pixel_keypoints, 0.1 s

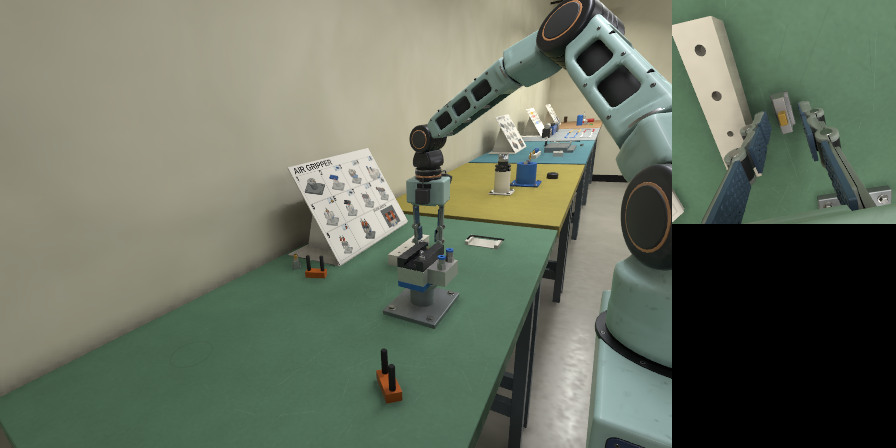R 244 59 954, 8 95 30, 84 10 -53, 36. Base. Camera 400, -8 -95 -30

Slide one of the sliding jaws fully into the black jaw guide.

R591466500587531490594533510 B500500500
